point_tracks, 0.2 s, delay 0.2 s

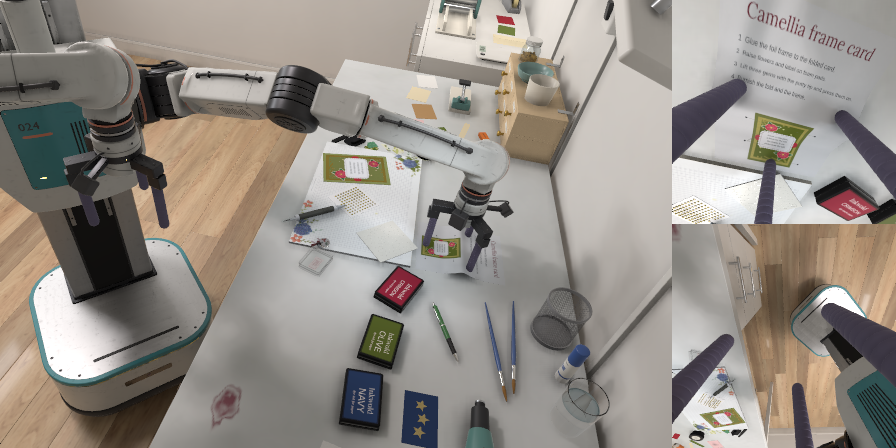R -351 -28 836, -9 73 68, -84 31 -44, 116. L 277 55 1123, -9 73 68, 34 66 -67, 116. Camera 1552, 9 -73 -68
0: (118.3, 149.7, 0.755)
1: (172.0, 195.9, 0.866)
2: (91.5, 219.0, 0.806)
10: (467.9, 208.0, 1.042)
11: (468.9, 267.6, 1.078)
12: (439.7, 226.9, 1.169)

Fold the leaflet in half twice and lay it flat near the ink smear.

0: (118.4, 149.9, 0.755)
1: (172.0, 196.0, 0.866)
2: (91.5, 219.1, 0.806)
10: (466.4, 210.6, 1.048)
11: (466.3, 268.3, 1.087)
12: (439.5, 230.6, 1.171)
